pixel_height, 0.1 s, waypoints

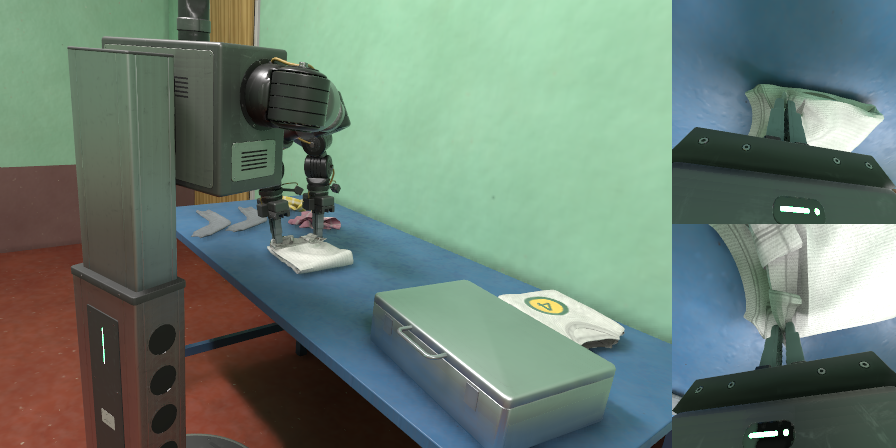R -137 492 1432, 17 99 0, 58 -10 -81, 7. L -20 492 1515, 6 100 -8, 59 -10 -80, 3. Base. Camera 541, 2 29 96, 100 -8 0

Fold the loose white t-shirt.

R276240042500500500499 L317234042500501500502 B500500500
